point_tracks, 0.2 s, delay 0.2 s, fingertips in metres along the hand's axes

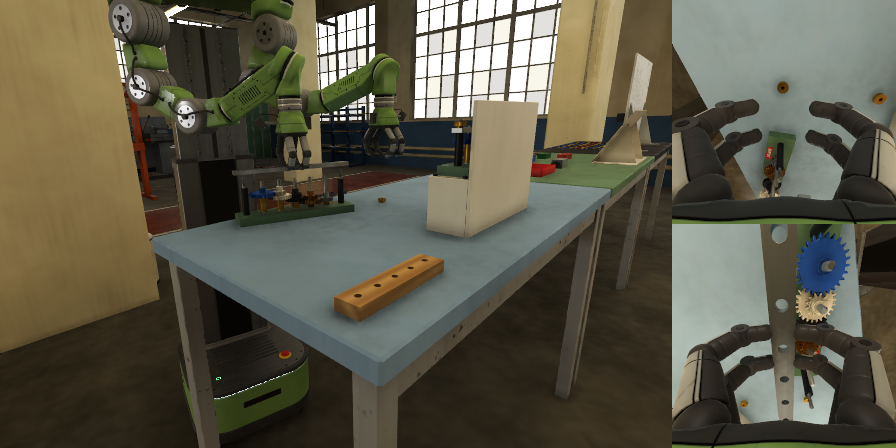R -110 -139 960, 3 96 27, -42 -24 88, 18, tips 19 -18 130, 18 17 130, -18 17 130, -18 -18 130. L 148 -207 1146, 3 96 27, 57 21 -80, 50, tips 18 33 132, 18 -33 132, -18 -32 132, -18 33 131. Base. Camera 1118, -3 -96 -27
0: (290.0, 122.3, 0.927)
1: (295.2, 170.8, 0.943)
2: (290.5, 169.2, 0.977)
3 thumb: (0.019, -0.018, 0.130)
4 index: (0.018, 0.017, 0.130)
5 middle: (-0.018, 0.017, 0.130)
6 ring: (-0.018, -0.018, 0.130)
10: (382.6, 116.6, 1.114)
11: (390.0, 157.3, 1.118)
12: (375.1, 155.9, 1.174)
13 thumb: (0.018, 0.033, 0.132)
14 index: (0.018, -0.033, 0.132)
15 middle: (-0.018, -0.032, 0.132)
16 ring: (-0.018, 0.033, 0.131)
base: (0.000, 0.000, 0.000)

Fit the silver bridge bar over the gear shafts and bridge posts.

0: (290.5, 123.1, 0.956)
1: (294.5, 169.8, 0.978)
2: (291.8, 168.8, 0.999)
3 thumb: (0.019, -0.004, 0.122)
4 index: (0.018, -0.007, 0.116)
5 middle: (-0.018, -0.005, 0.116)
6 ring: (-0.018, 0.006, 0.116)
10: (382.5, 116.5, 1.114)
11: (390.0, 157.2, 1.118)
12: (375.0, 155.9, 1.174)
15 middle: (-0.018, -0.033, 0.132)
16 ring: (-0.018, 0.033, 0.132)
